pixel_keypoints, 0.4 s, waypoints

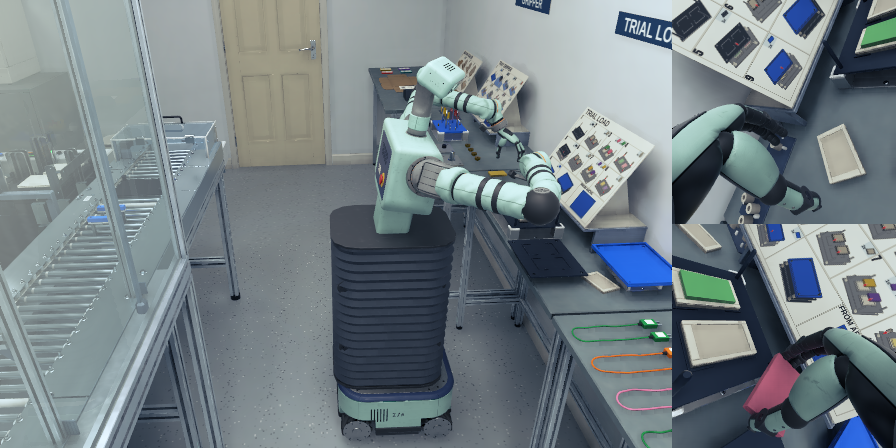R 667 -48 1667, 3 88 46, 84 -28 47, 65, tips 13 2 105, 18 79 106, 3 80 106. L 672 -259 2020, 3 88 47, -87 -21 45, 67, tips 13 0 105, 18 -79 105, 3 -79 105. Base. Camera 877, -3 -88 -47

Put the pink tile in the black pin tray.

R700426546685475555705473535t501516500i500489501m500494500 L674355500658397502684402499t500500500i500499500m500500500 B500500500
